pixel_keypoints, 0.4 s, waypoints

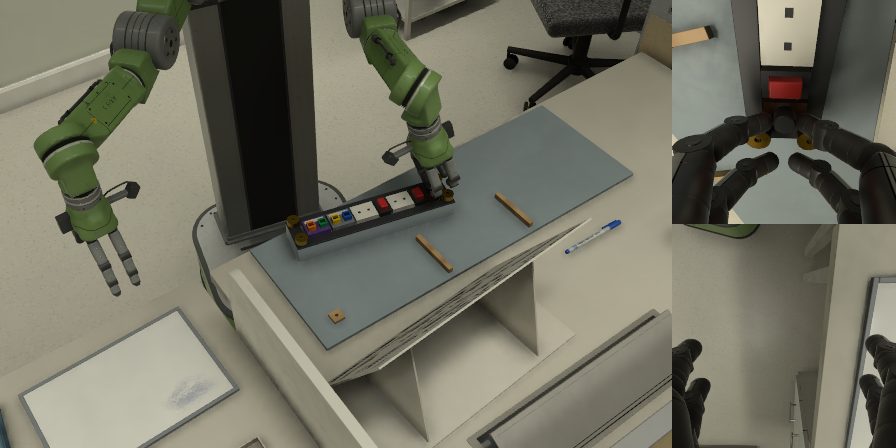R -404 59 1356, 2 67 74, 60 59 -55, 126, tips 18 -74 147, 18 74 147, -18 74 147, -18 -74 147. L 198 -84 1492, 26 58 77, -37 -68 63, 18, tips 19 17 146, 18 -17 146, -18 -12 145, -18 12 145. Base. Camera 1129, -2 -67 -74

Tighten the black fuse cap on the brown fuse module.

R254479500i500500500m500500500r500500500 L592375498596428498603436507t500489497i500515495m500513495r500486495 B500500500
